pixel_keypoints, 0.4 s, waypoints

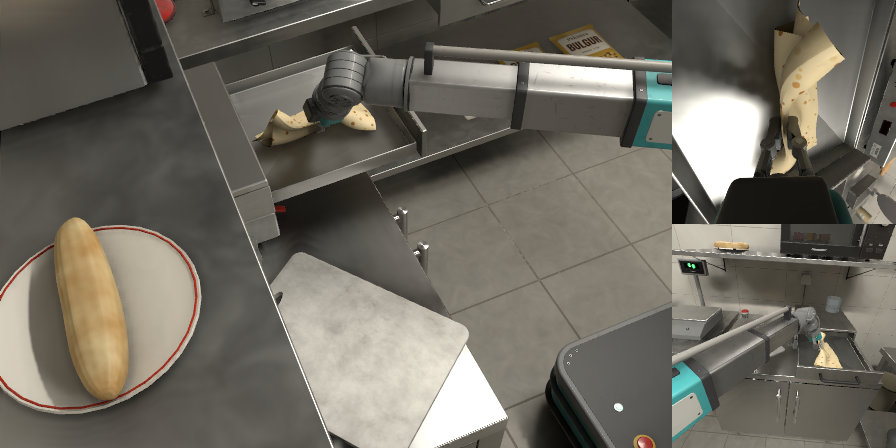R -32 -183 1318, -23 22 95, -35 -93 13, 4. Camera 1055, -8 -61 -79

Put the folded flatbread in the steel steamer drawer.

R496307510488369504482349508
